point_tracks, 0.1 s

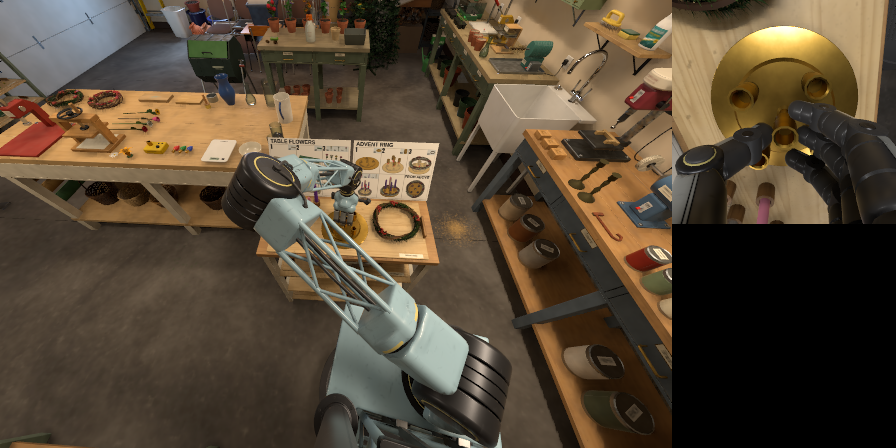R 44 -31 1063, 0 56 83, -26 80 -54, 23, tips 0 -23 176, 30 13 176, 0 23 179, -30 13 176. Camera 965, 0 -56 -83
0: (345.3, 199.8, 0.964)
1: (345.3, 212.8, 1.075)
2: (343.2, 219.9, 1.051)
3: (0.000, -0.023, 0.176)
4: (0.030, 0.013, 0.176)
5: (0.000, 0.023, 0.179)
6: (-0.030, 0.013, 0.176)

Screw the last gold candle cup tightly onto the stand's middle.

0: (345.2, 200.1, 0.965)
1: (345.2, 213.1, 1.075)
2: (343.1, 220.2, 1.052)
3: (0.000, -0.024, 0.176)
4: (0.030, 0.014, 0.176)
5: (0.000, 0.024, 0.179)
